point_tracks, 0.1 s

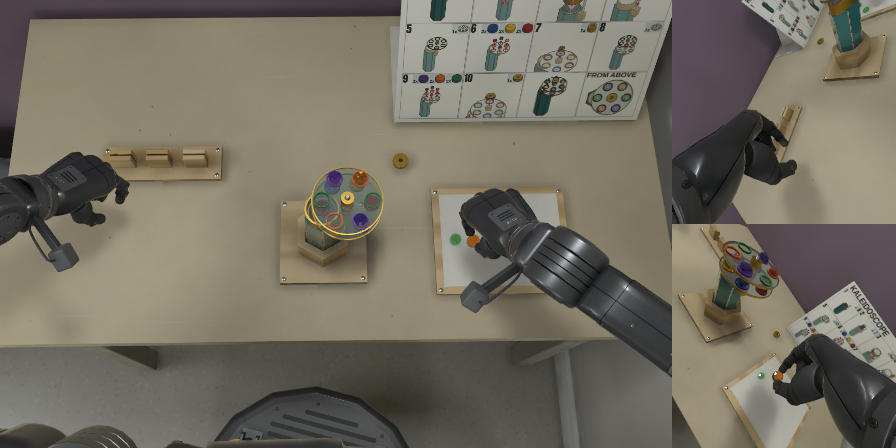R 198 21 979, 3 29 96, -45 -85 27, 4, tips 15 34 124, 16 61 125, 7 45 63, -11 43 56, -22 42 51. L -333 -24 1017, -2 30 95, -65 72 -24, 13, tips 15 -27 125, 15 -67 125, 7 -44 74, -10 -40 66, -21 -39 60. Base. Camera 1091, 1 -31 -95
0: (491.4, 212.0, 0.864)
1: (479.6, 244.9, 0.976)
2: (471.0, 230.3, 0.982)
3: (0.015, 0.034, 0.124)
4: (0.016, 0.061, 0.125)
5: (0.007, 0.045, 0.063)
6: (-0.011, 0.043, 0.056)
7: (-0.022, 0.042, 0.051)
10: (80.7, 176.5, 0.902)
11: (99.6, 214.6, 1.013)
12: (116.1, 198.6, 1.021)
13: (0.015, -0.027, 0.125)
14: (0.015, -0.067, 0.125)
15: (0.007, -0.044, 0.074)
16: (-0.010, -0.040, 0.066)
17: (-0.021, -0.039, 0.060)
base: (0.000, 0.000, 0.000)

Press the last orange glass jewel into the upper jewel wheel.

0: (477.4, 204.2, 0.838)
1: (466.6, 236.9, 0.951)
2: (458.3, 224.7, 0.956)
3: (0.017, 0.046, 0.120)
4: (0.018, 0.049, 0.121)
6: (-0.010, 0.043, 0.056)
7: (-0.021, 0.042, 0.051)
10: (80.5, 176.4, 0.903)
11: (99.5, 214.5, 1.013)
12: (115.9, 198.6, 1.021)
14: (0.015, -0.066, 0.125)
